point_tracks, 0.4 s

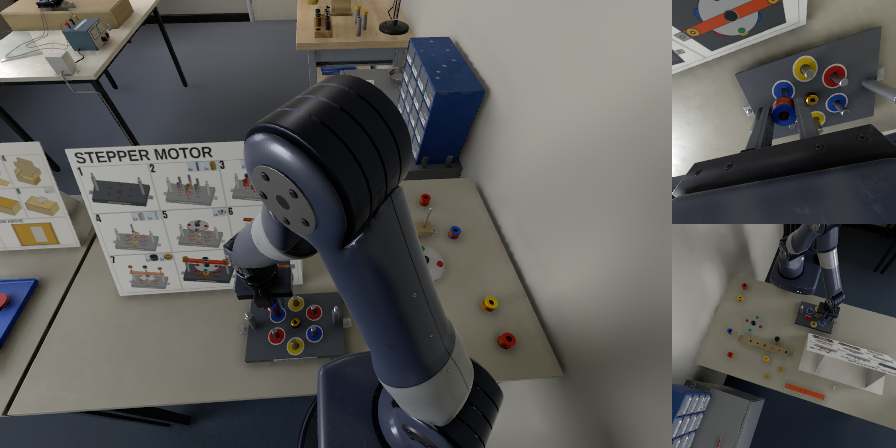R -144 179 694, 1 61 79, 100 -5 3, 30. Base. Head -3 53. Camera 758, 0 -60 -80
0: (261.5, 276.7, 0.598)
1: (260.9, 301.9, 0.693)
2: (282.9, 300.6, 0.694)
base: (0.000, 0.000, 0.000)
head: (-0.061, 0.924)

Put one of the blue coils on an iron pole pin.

0: (261.7, 278.2, 0.606)
1: (263.2, 302.8, 0.701)
2: (280.8, 301.7, 0.702)
head: (-0.059, 0.924)
